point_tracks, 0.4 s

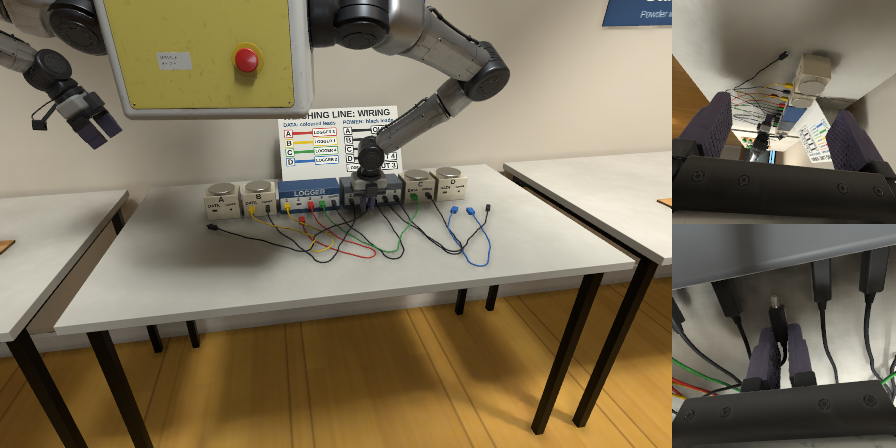R 92 -58 1149, -2 78 62, 99 -8 13, 12. L -571 -219 948, 48 74 47, -15 -46 87, 94. Base. Camera 1270, -2 -88 -47
0: (368.5, 169.0, 1.074)
1: (360.5, 204.2, 1.147)
2: (370.8, 203.4, 1.151)
10: (65.5, 91.0, 0.891)
11: (113.0, 129.1, 0.998)
12: (95.6, 141.0, 0.898)
base: (0.000, 0.000, 0.000)

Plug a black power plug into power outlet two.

0: (367.0, 167.6, 1.086)
1: (361.0, 202.4, 1.159)
2: (367.5, 201.9, 1.162)
10: (65.5, 91.0, 0.891)
11: (113.0, 129.0, 0.998)
12: (95.6, 141.0, 0.898)
